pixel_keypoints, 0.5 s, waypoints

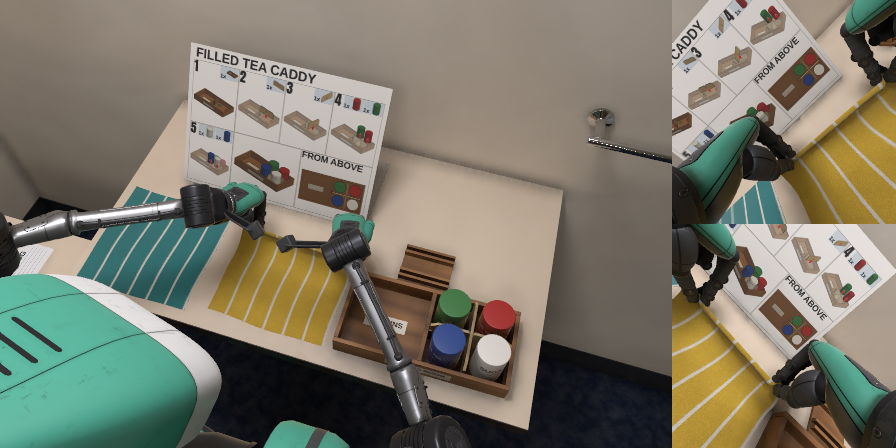R 15 55 1199, 2 53 85, 9 -85 52, 0, tips 16 37 125, 25 49 125, 7 49 126, -10 43 56, -22 42 51. L -163 2 1237, 2 53 85, -49 75 -45, 0, tips 15 -39 126, 25 -50 126, 6 -50 125, -11 -43 56, -22 -42 51. Base. Camera 1072, 0 -57 -82

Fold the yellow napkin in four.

R503496486504552487505535489t501515495i497494498m499494497r499499500l501500501 L406453486413508488418496488t502484495i497507498m499506497r500500500l501501501 B500500500
